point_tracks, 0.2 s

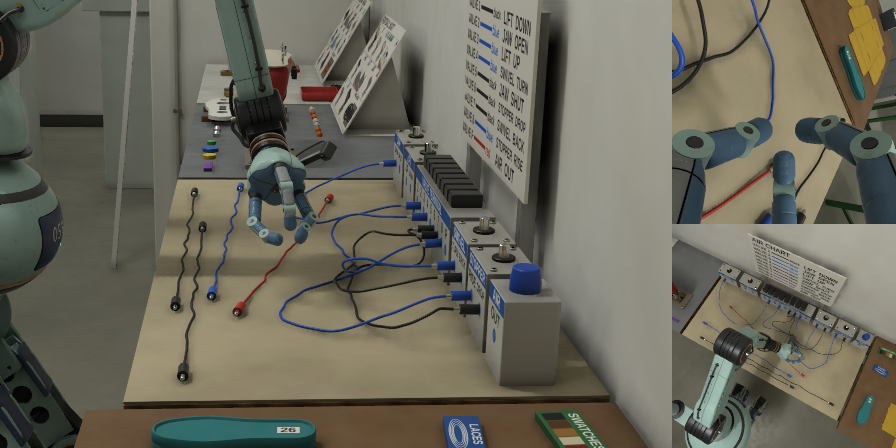R -69 10 1622, 21 73 -65, -79 -27 -56, 21, tips 0 -19 147, 16 9 147, -16 9 146. Base. Camera 1344, 2 -96 -28
0: (273.5, 171.7, 1.700)
1: (299.0, 233.8, 1.634)
2: (276.0, 226.2, 1.611)
3: (0.000, -0.019, 0.147)
4: (0.016, 0.009, 0.147)
5: (-0.016, 0.009, 0.146)
base: (0.000, 0.000, 0.000)

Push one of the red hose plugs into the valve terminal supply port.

0: (266.4, 178.0, 1.682)
1: (280.9, 243.0, 1.612)
2: (256.0, 234.2, 1.594)
5: (-0.016, 0.009, 0.147)
